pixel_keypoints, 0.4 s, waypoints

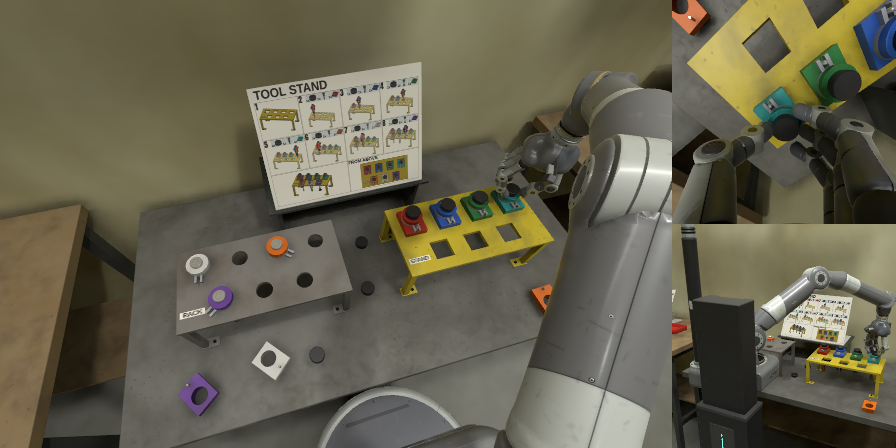R 474 -98 822, -8 49 87, -90 -41 15, 32, tips 0 -26 175, 30 20 177, 0 30 179, -30 21 177. Base. Camera 839, 0 -54 -84

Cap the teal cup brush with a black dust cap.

R708396501690450500667436501t500498500i500502500m500502500r500502500 B500500500
